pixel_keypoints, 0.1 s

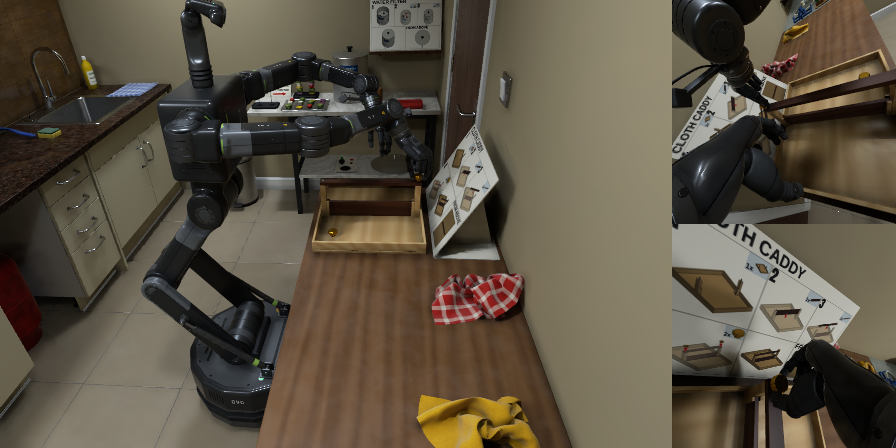R 265 -157 1474, 4 84 54, 84 26 -48, 14, tips 15 26 125, 16 66 125, 6 45 70, -10 42 61, -22 41 56. L 146 -266 1608, 4 84 53, -45 -46 76, 69, tips 15 -5 125, 24 -89 125, 6 -89 125, -10 -41 66, -22 -39 60. Base. Camera 833, -4 -84 -54

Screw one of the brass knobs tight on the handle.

R583374500575423502587428499t503496500i499505500m500500500r500500500l500500500 L541336500t500500500i500500500m500500500r500500499l500500499 B500500500
